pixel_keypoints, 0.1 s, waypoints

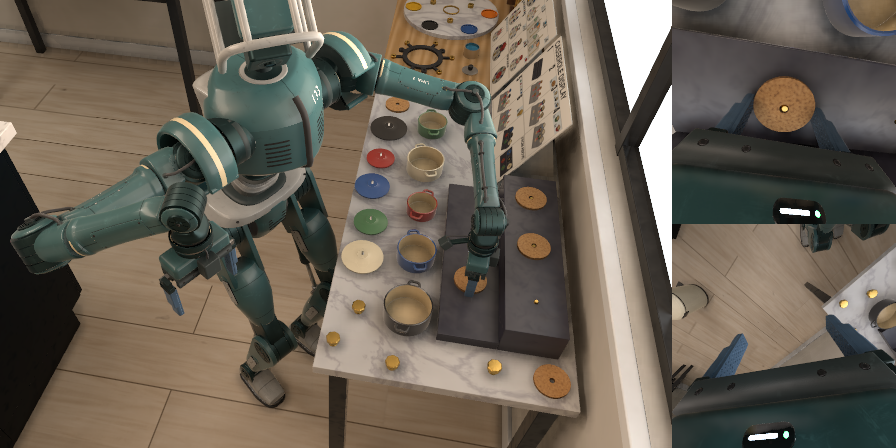R -233 112 1052, -1 66 75, 68 -55 49, 110. L 333 133 1449, -1 66 75, 26 -73 64, 79. Base. Camera 1216, 1 -66 -75

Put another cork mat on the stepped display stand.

L643533500636552504631607496 B500500500
